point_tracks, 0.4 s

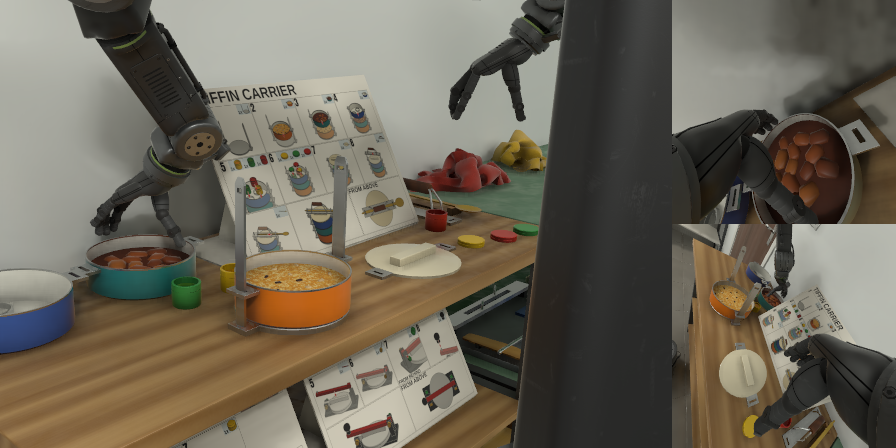R 236 -170 1158, -3 95 30, -100 -4 1, 81, tips 13 -10 103, 18 89 104, 3 89 105, -11 90 102, -24 88 86. L -278 21 1090, -3 96 29, 90 15 -40, 81, tips 12 24 95, 18 -103 95, 3 -103 97, -11 -104 94, -24 -99 76. Base. Camera 414, 3 -95 -29
0: (494.8, 33.1, 1.122)
1: (520.1, 114.1, 1.157)
2: (454.9, 111.9, 1.159)
3: (0.013, -0.010, 0.103)
4: (0.018, 0.089, 0.104)
5: (0.003, 0.089, 0.105)
6: (-0.011, 0.090, 0.102)
7: (-0.024, 0.088, 0.086)
10: (140.4, 156.8, 1.055)
11: (172.2, 243.4, 1.070)
12: (116.9, 232.2, 1.111)
13: (0.012, 0.024, 0.095)
14: (0.018, -0.103, 0.095)
15: (0.003, -0.103, 0.097)
16: (-0.011, -0.104, 0.094)
17: (-0.024, -0.099, 0.076)
base: (0.000, 0.000, 0.000)

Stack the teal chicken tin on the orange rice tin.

0: (494.7, 33.1, 1.122)
1: (520.0, 114.1, 1.157)
2: (454.8, 111.9, 1.159)
10: (139.5, 165.4, 1.057)
11: (171.2, 251.8, 1.072)
12: (116.1, 240.3, 1.113)
13: (0.013, 0.024, 0.095)
17: (-0.024, -0.100, 0.076)
